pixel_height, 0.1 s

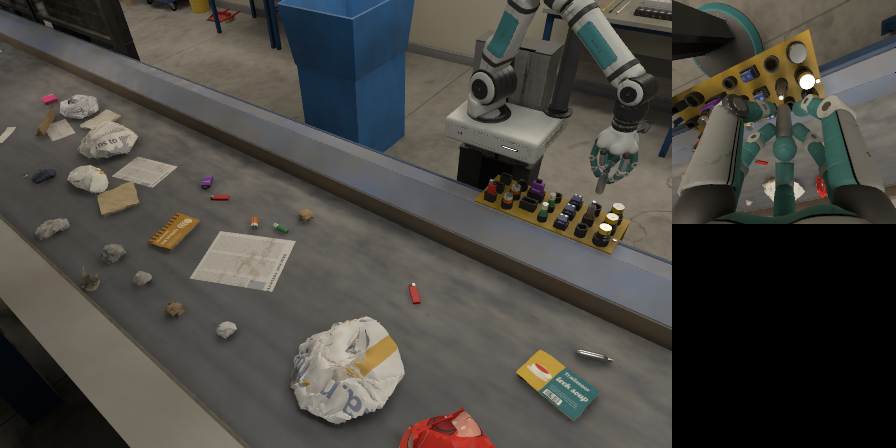R 684 864 1107, -3 100 -3, -45 -4 -89, 30, tips 0 -31 147, 29 -10 147, 11 15 149, 13 -17 93, -17 -6 148. Base. Camera 1189, -6 66 75, 100 8 0

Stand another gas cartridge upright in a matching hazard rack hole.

R606174299499496503499i500500500m499499498r500500500l502501498 B500500500
